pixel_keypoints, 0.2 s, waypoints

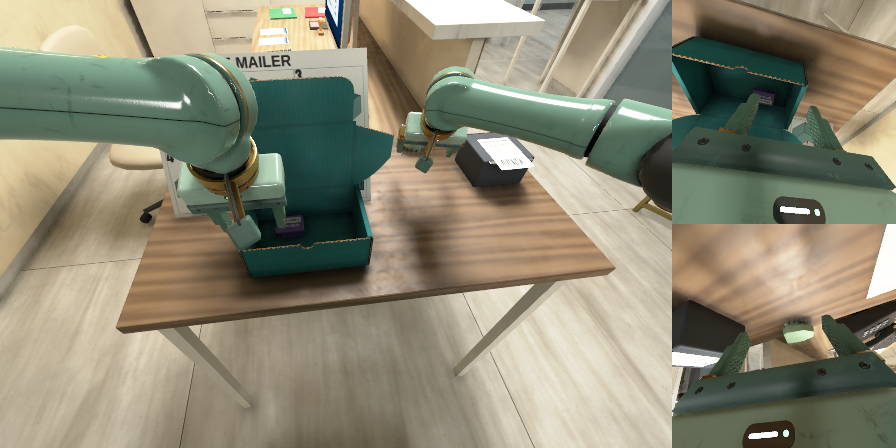R 200 -170 670, 9 12 99, -99 -12 11, 100. L -120 -4 432, -4 44 90, -99 9 -9, 67. Base. Head -8 48. Camera 461, 0 -67 -74

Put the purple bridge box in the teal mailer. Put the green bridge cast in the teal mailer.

R600351499614391499560383499 L394421500387498500447490500 B501500500 E501500
